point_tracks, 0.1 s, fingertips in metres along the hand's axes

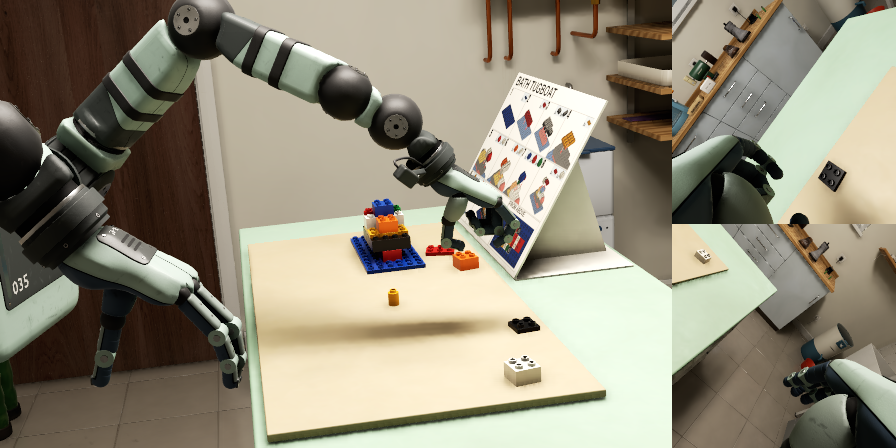R -126 108 687, 8 96 27, 100 -8 -3, 81, tips 13 -10 103, 18 89 104, 3 89 105, -11 90 102. L 186 34 1204, 9 96 26, -100 9 0, 23, tips 13 -15 90, 14 -63 91, 5 -37 62, -8 -34 56. Base. Camera 490, -8 -96 -27
0: (143.5, 212.7, 0.655)
1: (98.8, 373.1, 0.689)
2: (233.0, 363.5, 0.686)
3 thumb: (0.013, -0.010, 0.103)
4 index: (0.018, 0.089, 0.104)
5 middle: (0.003, 0.089, 0.105)
6 ring: (-0.011, 0.090, 0.102)
10: (473.8, 159.0, 1.173)
11: (462.1, 250.9, 1.204)
12: (494.7, 247.9, 1.204)
13 thumb: (0.013, -0.015, 0.090)
14 index: (0.014, -0.063, 0.091)
15 middle: (0.005, -0.037, 0.062)
16 ring: (-0.008, -0.034, 0.056)
base: (0.000, 0.000, 0.000)

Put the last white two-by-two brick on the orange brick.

0: (143.5, 212.8, 0.655)
1: (98.8, 373.2, 0.689)
2: (233.1, 363.6, 0.686)
10: (484.1, 177.9, 1.132)
11: (471.9, 271.9, 1.166)
12: (506.4, 270.2, 1.160)
14 index: (0.014, -0.064, 0.091)
16 ring: (-0.008, -0.033, 0.055)
